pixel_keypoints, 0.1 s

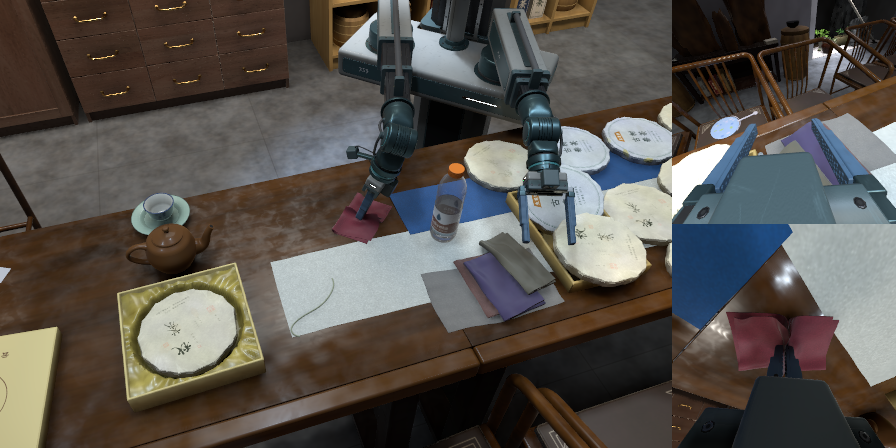R 62 -26 1352, -30 64 71, -46 56 -69, 3. L 432 28 1131, -5 95 -30, -100 -4 4, 80. Camera 982, 0 -69 -73

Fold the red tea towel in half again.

R544423506524478495521481497 L706437500685518500735521500
